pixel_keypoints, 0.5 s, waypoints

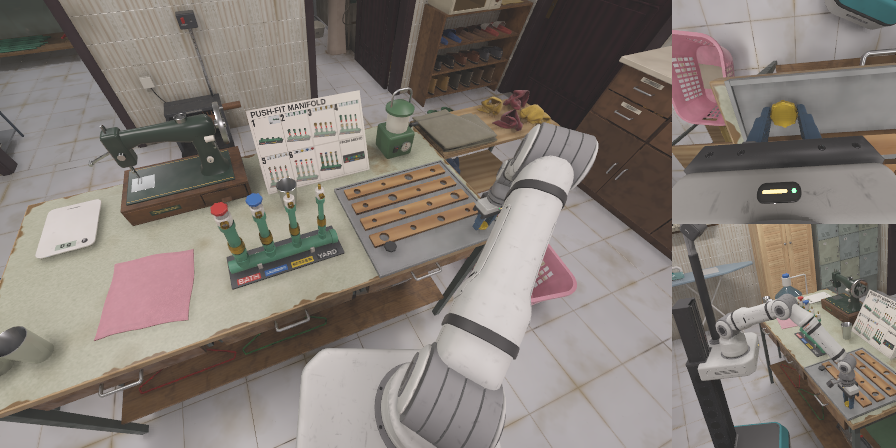R 496 0 989, 0 62 78, -93 28 -22, 37. Camera 805, 0 -62 -78

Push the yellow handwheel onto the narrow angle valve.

R653444444643482448631487449
